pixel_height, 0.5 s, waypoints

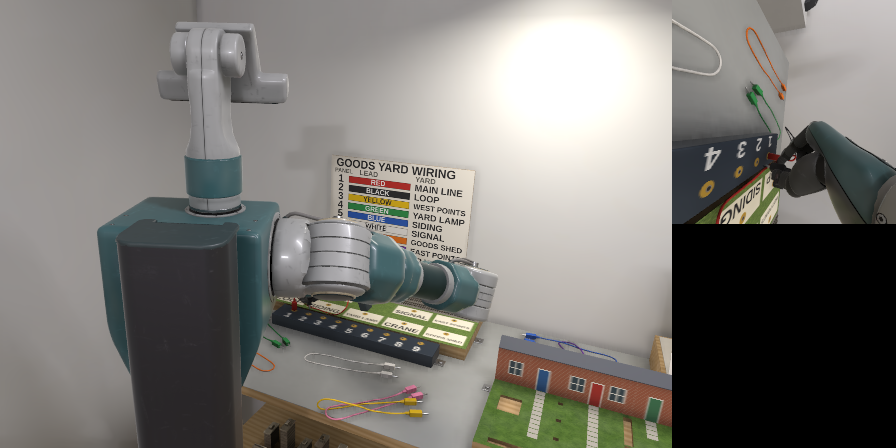R -56 596 1232, -21 71 67, -95 0 -30, 1, tips 16 34 125, 16 56 126, 7 45 63, -10 43 56, -22 41 51. Camera 675, 1 30 95, 100 -2 0

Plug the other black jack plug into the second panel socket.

R306304073502499500499t502512496i502488496m500499501r500500500l501499501
